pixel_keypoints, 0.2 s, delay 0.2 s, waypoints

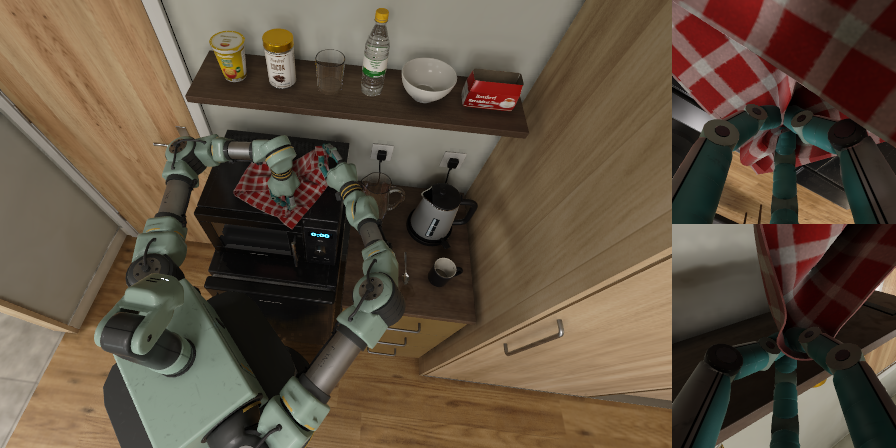R -28 -222 1006, -42 -80 42, -72 2 -69, 0, tips 0 -3 146, 8 4 149, -5 5 148. L -159 -69 1087, -3 51 86, 45 -76 47, 1, tips 0 7 148, 7 -5 148, -10 -5 147. Camera 1173, 3 -51 -86

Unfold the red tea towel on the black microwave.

R507433498499392517480386479t500530476i458476456m539475457 L445424476454449488443472468t500467474i461524459m539521462
